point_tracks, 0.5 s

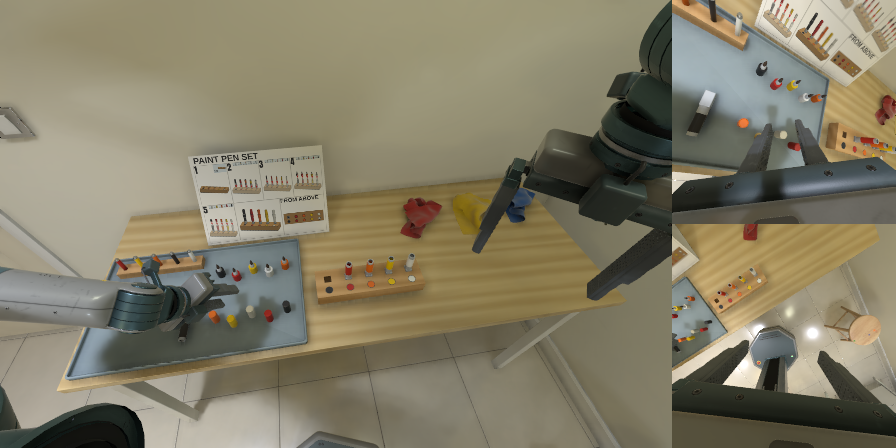R 260 51 383, 0 67 74, 86 38 -34, 128. L -281 186 751, 23 17 96, 72 -69 -5, 42. Base. Camera 808, 0 -67 -75
0: (594.6, 193.8, 0.294)
1: (476.2, 239.6, 0.408)
2: (600.7, 288.2, 0.357)
10: (192.7, 299.5, 0.636)
11: (233.7, 287.3, 0.750)
12: (216.9, 303.7, 0.753)
base: (0.000, 0.000, 0.000)

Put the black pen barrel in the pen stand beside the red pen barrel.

0: (594.6, 193.7, 0.294)
1: (476.1, 239.6, 0.408)
2: (600.7, 288.1, 0.357)
10: (150.8, 336.8, 0.639)
11: (189.2, 318.7, 0.761)
12: (165.0, 323.9, 0.757)
